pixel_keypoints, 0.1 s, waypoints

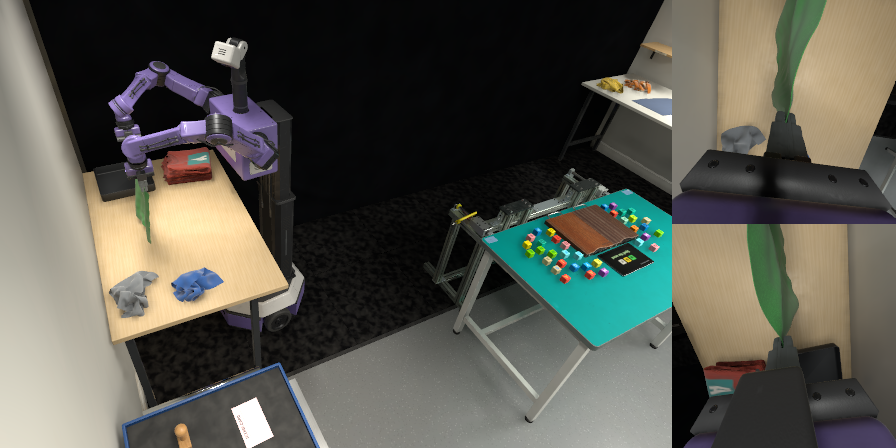R -872 -298 1933, 2 86 50, -89 24 -39, 2. L -762 -146 1777, -16 63 76, 89 -24 39, 2. Base. Camera 2219, 8 -75 -65

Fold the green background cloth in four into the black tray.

R304362521311402519309402522 L314420521322450520319451523 B500500500
